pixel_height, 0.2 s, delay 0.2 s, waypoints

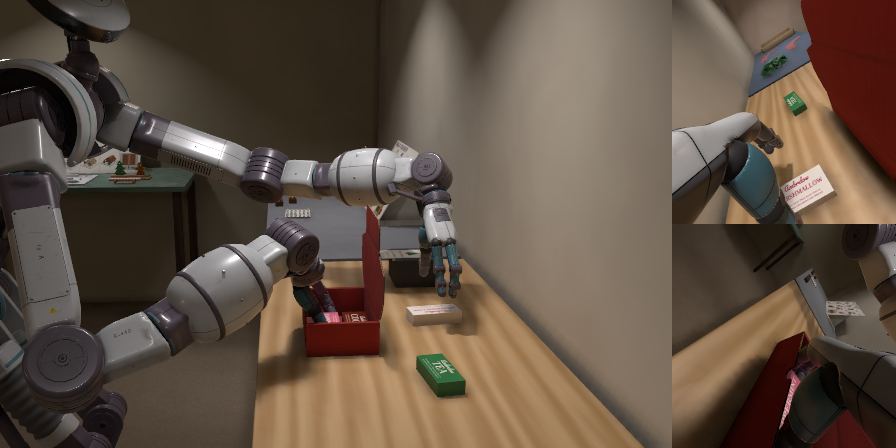R -17 539 1327, 43 90 4, -9 0 100, 112, tips 21 -11 153, 30 121 154, 6 121 154. L 223 467 1417, -3 100 -1, -21 0 98, 119, tips 21 15 152, 30 -129 154, 6 -131 154. Base. Camera 566, 0 23 97, 100 0 0

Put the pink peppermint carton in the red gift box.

R326323027501500500494t499500500i500501500m500501500 L433278100500500500491t500491502i500508501m500507501 B500500500
